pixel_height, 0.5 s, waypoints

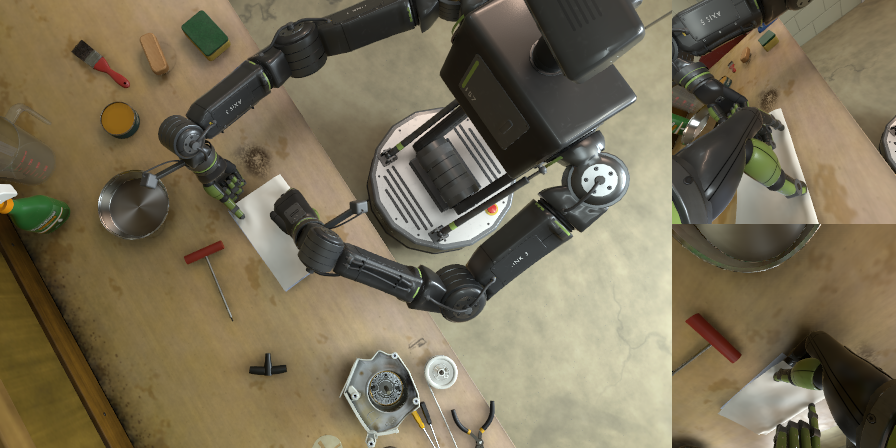R -210 1055 168, 58 42 -70, -27 91 33, 0, tips 17 42 126, 16 55 126, 6 45 62, -10 43 56, -22 42 51. L -73 1054 169, 4 100 4, 63 0 -78, 62, tips 16 9 123, 17 -94 127, 6 -44 75, -10 -40 66, -21 -39 60. Camera 1072, 0 99 13, 100 0 0

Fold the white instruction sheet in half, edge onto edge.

R239211013500500500501t499519493i503485494m500500501r500500500l501499501 L301209044499500499509t499503500i498489497m500500500r500500500l500500500
